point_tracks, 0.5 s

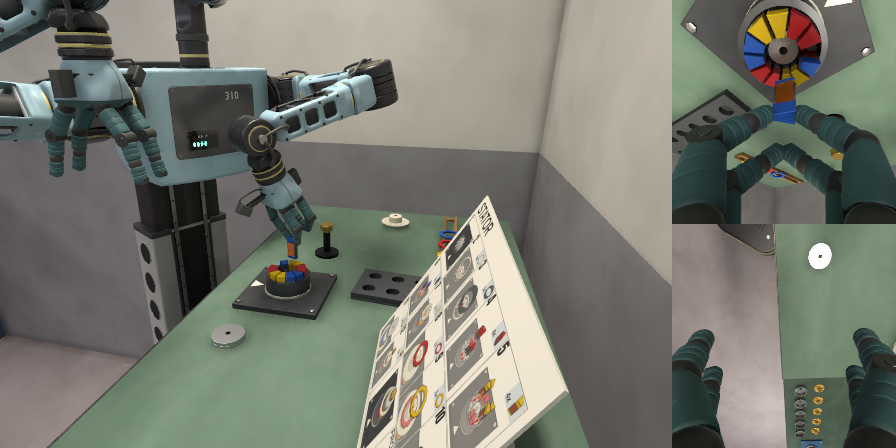R -302 -75 572, 0 94 35, 96 10 -25, 112, tips 19 -66 131, 19 66 131, -19 66 131, -19 -66 131. L -75 16 877, 32 77 55, -61 -27 74, 13, tips 19 14 130, 19 -15 130, -19 -6 127, -19 5 128. Base. Camera 451, 0 -94 -35
0: (88.9, 70.2, 0.530)
1: (66.7, 163.2, 0.588)
2: (149.1, 169.7, 0.555)
3: (0.019, -0.066, 0.131)
4: (0.019, 0.066, 0.131)
5: (-0.019, 0.066, 0.131)
6: (-0.019, -0.066, 0.131)
10: (274.3, 182.1, 0.811)
11: (293.6, 228.4, 0.889)
12: (302.6, 233.0, 0.865)
13: (0.019, 0.014, 0.130)
14: (0.019, -0.015, 0.130)
15: (-0.019, -0.006, 0.127)
16: (-0.019, 0.005, 0.128)
base: (0.000, 0.000, 0.000)

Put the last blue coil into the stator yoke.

0: (89.5, 70.1, 0.530)
1: (67.2, 163.1, 0.589)
2: (149.6, 169.5, 0.555)
10: (258.8, 187.1, 0.819)
11: (278.1, 232.8, 0.897)
12: (284.3, 235.3, 0.884)
13: (0.019, 0.000, 0.124)
14: (0.019, 0.008, 0.119)
15: (-0.019, 0.008, 0.120)
16: (-0.019, -0.008, 0.120)
